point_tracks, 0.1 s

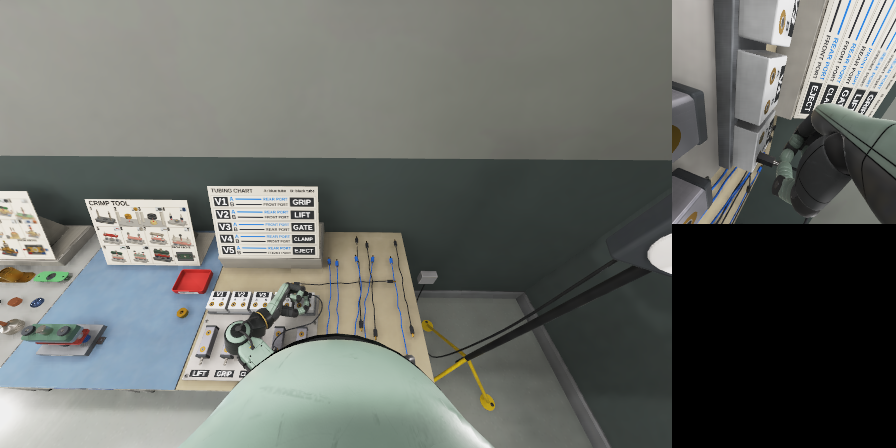R -94 275 828, 90 16 40, -16 -75 64, 0, tips 23 47 129, 25 62 131, 8 54 76, -13 52 67. Base. Head 0 49. Camera 903, 0 -66 -75
0: (275.5, 298.3, 0.780)
1: (309.1, 301.8, 0.822)
2: (308.6, 296.5, 0.835)
3: (0.023, 0.047, 0.129)
4: (0.025, 0.062, 0.131)
5: (0.008, 0.054, 0.076)
6: (-0.013, 0.052, 0.067)
base: (0.000, 0.000, 0.000)
head: (0.001, 0.851)

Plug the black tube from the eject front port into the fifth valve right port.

0: (275.8, 299.0, 0.784)
1: (309.2, 302.5, 0.826)
2: (308.8, 297.2, 0.839)
3: (0.026, 0.068, 0.115)
4: (0.030, 0.040, 0.114)
